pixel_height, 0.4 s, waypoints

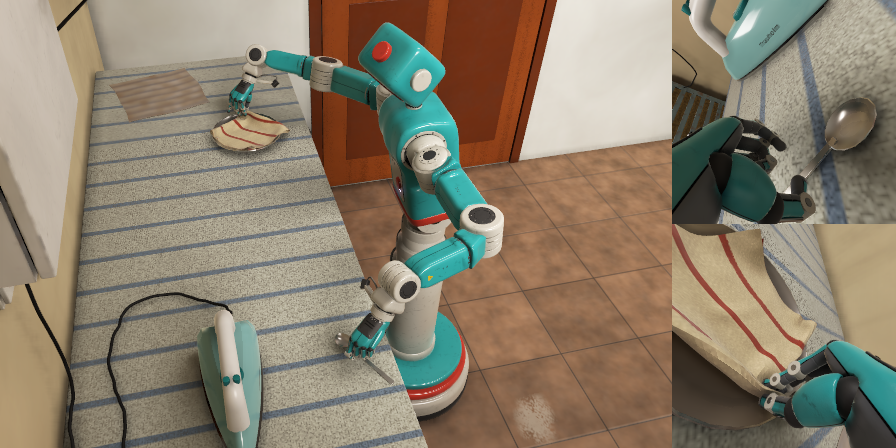R -256 963 1554, -8 100 3, -57 -2 -82, 0, tips 8 21 83, 16 28 81, 3 32 83, -8 28 81, -18 59 72. L 54 972 733, 0 100 0, 72 0 70, 15, tips 10 -14 72, 11 -48 73, 4 -29 49, -7 -26 44, -14 -26 39. Camera 994, 0 66 75, 100 -1 0

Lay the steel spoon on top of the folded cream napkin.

R242113029t503516495i497496498m500495497r500501500l500500500 L359356000500500500501t500500499i500500500m500500500r500500499l499500499
